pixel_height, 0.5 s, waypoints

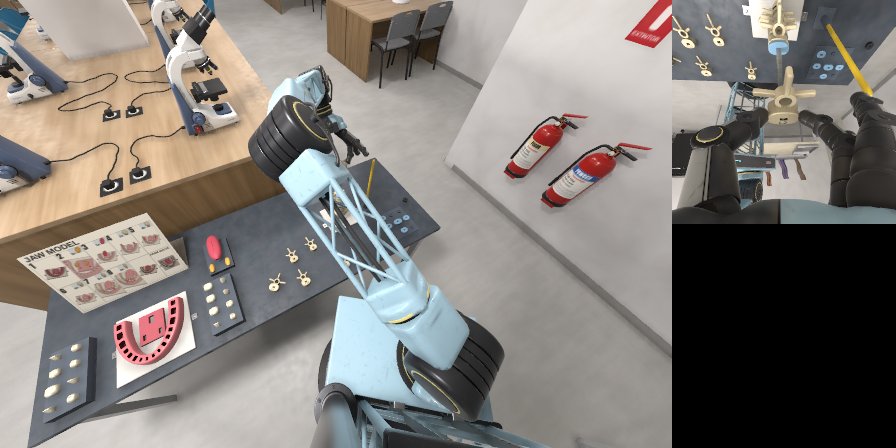R 19 608 684, 33 87 -38, 85 -9 53, 39, tips 0 -33 175, 30 95 177, 0 30 178, -30 99 175. Camera 997, 0 84 54, 100 0 0

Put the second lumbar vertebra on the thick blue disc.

R339179291499500499485t500514496i500500500m500482494r500500500
